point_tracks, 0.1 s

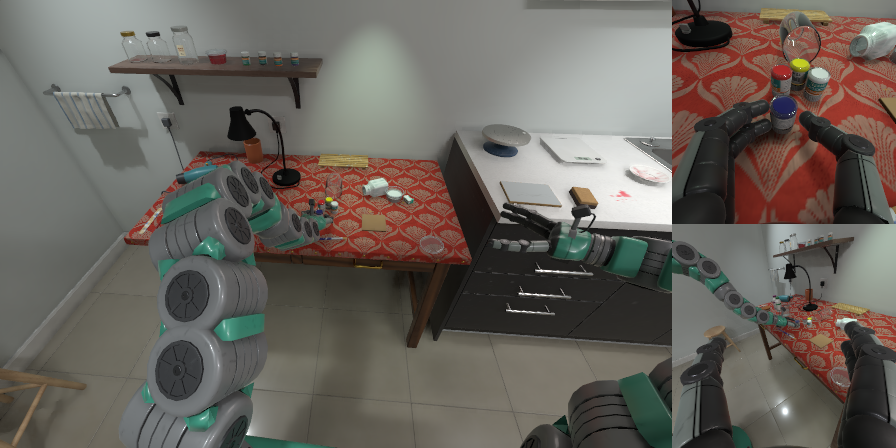R 367 5 638, -82 -28 50, 57 -48 66, 126, tips 0 -75 146, 12 74 147, -12 74 147. L -64 -30 1086, 15 -24 96, 99 11 -12, 31, tips 0 25 145, 12 -24 147, -12 -21 146. Camera 738, 0 -74 -67
0: (568.4, 242.1, 0.578)
1: (494.9, 242.6, 0.590)
2: (507.6, 210.1, 0.687)
3: (0.000, -0.075, 0.146)
4: (0.012, 0.074, 0.147)
5: (-0.012, 0.074, 0.147)
10: (310.6, 222.6, 0.971)
11: (324.6, 215.7, 1.083)
12: (311.2, 214.3, 1.089)
13: (0.000, 0.025, 0.145)
14: (0.012, -0.024, 0.147)
15: (-0.012, -0.021, 0.146)

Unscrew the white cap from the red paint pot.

10: (310.6, 222.5, 0.971)
11: (326.0, 215.8, 1.082)
12: (309.8, 214.1, 1.090)
13: (0.000, 0.030, 0.145)
14: (0.012, -0.030, 0.147)
15: (-0.012, -0.029, 0.147)
